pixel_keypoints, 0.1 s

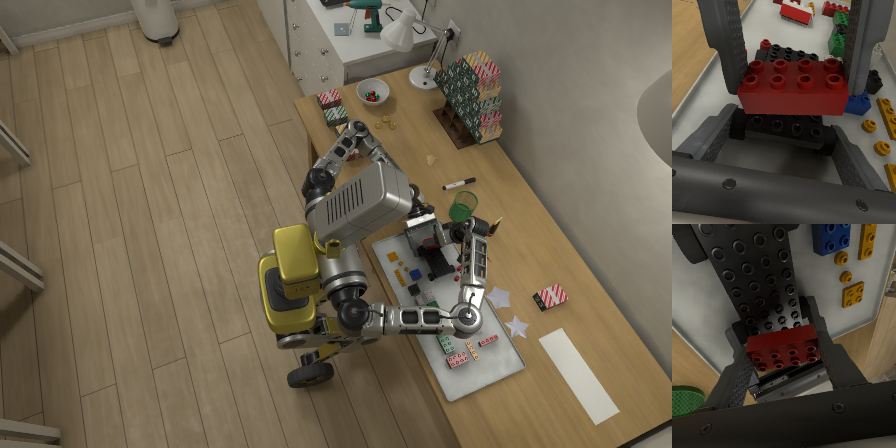R 335 62 1543, -40 24 89, -88 18 -44, 63. L 325 87 1596, 33 94 1, -93 32 -19, 89. Base. Camera 1454, 2 -48 -88

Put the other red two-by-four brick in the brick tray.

R623518483609526483592532486 L580487500575544499606526501
